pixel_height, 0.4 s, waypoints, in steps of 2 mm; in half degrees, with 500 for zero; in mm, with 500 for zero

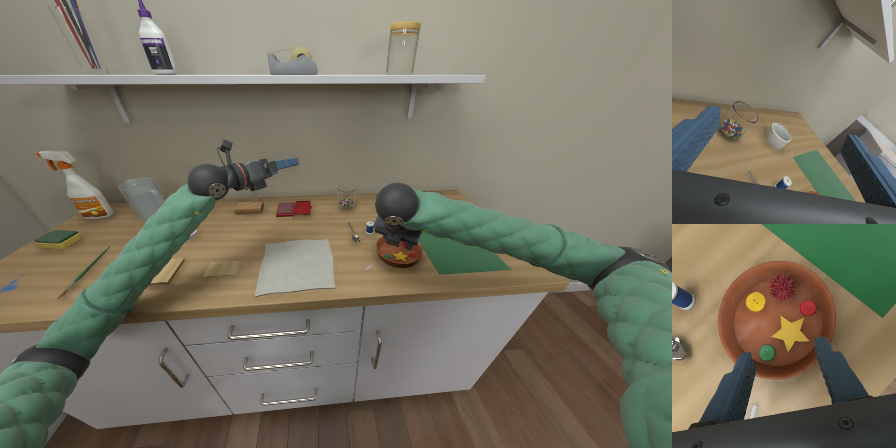R 183 405 506, 27 85 45, 86 0 -51, 54. L -157 231 646, 68 7 73, 67 -44 -59, 110. Camera 1408, 0 56 83, 100 0 0

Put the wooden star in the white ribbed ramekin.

R399253466508500495500 L282166588500500500500
